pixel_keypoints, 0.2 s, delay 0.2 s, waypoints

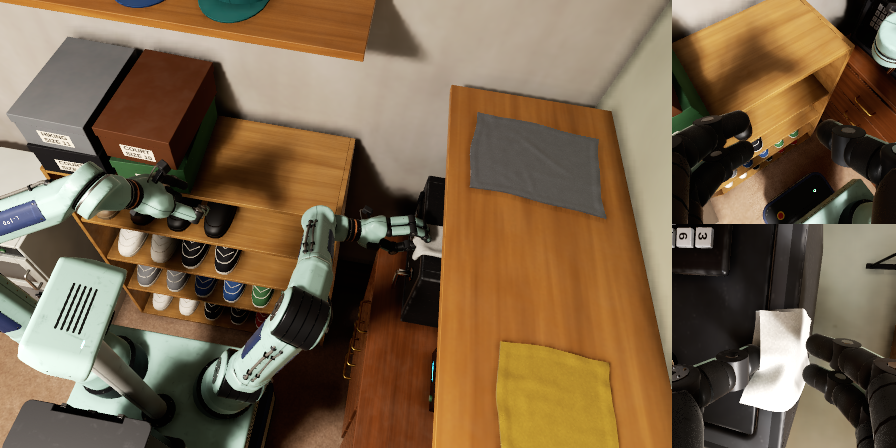R 224 41 1307, 95 14 29, 31 -52 -79, 36, tips 0 -30 176, 15 29 178, -15 29 178. L -339 -55 1112, 35 1 94, 77 56 -30, 59, tips 0 42 177, 15 -40 178, -15 -40 178. Camera 1398, 7 -54 -84

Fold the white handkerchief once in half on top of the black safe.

R539511496576525492583513501t500509500i500492500m500492500 L317458501366478499341448501t500500500i500500500
